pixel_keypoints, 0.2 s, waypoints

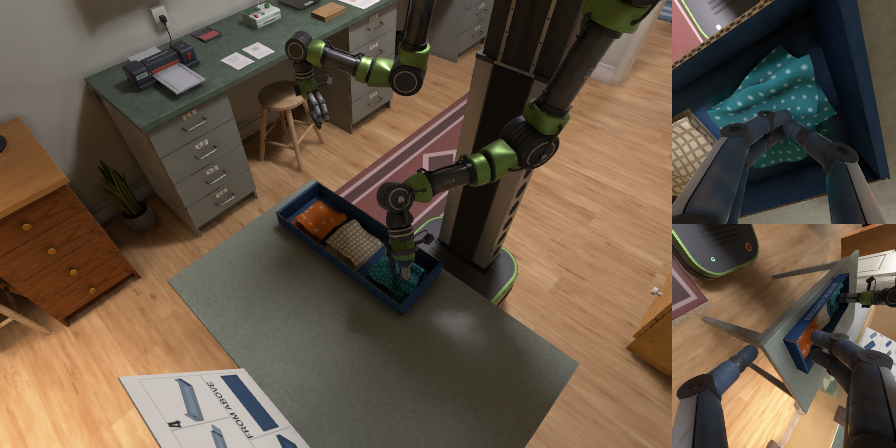R -52 -336 1324, 34 94 7, 22 -1 -97, 57, tips 0 -38 145, 12 37 146, -12 36 146. L 169 129 1080, 6 62 78, 25 75 -62, 0, tips 0 8 144, 12 -1 145, -12 -4 146. Base. Camera 950, -7 -64 -77

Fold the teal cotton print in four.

R471294500481352504486341496t500500500i500500500m500500500 L565526487t500494498i500503499m500506498 B500500500
